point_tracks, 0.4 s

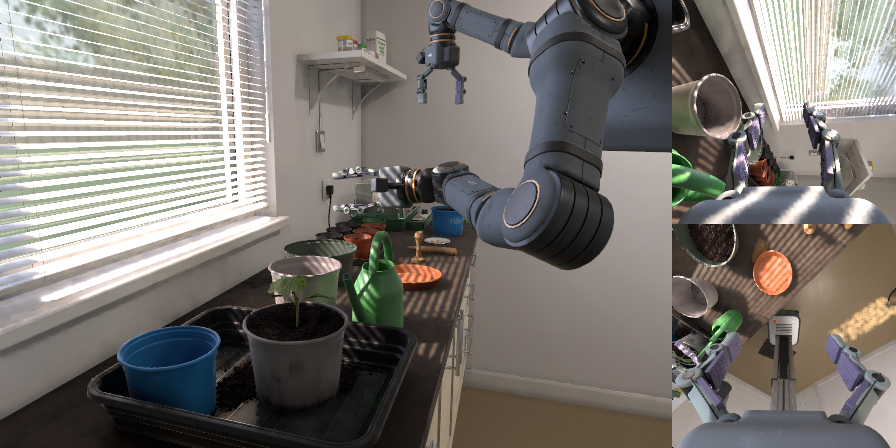R 277 -315 1224, 2 98 19, 90 -10 42, 106. L 13 -66 951, -84 2 53, -4 -100 -2, 52. Camera 425, -1 -98 -19
0: (441.4, 55.3, 1.202)
1: (420.4, 102.9, 1.198)
2: (459.1, 103.5, 1.251)
10: (395.2, 186.8, 0.887)
11: (340.8, 173.1, 0.951)
12: (342.3, 208.4, 0.952)

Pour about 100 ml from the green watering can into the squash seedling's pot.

0: (441.6, 55.2, 1.201)
1: (420.5, 102.8, 1.198)
2: (459.2, 103.5, 1.251)
10: (427.0, 196.3, 0.867)
11: (372.8, 178.1, 0.938)
12: (370.9, 213.8, 0.937)
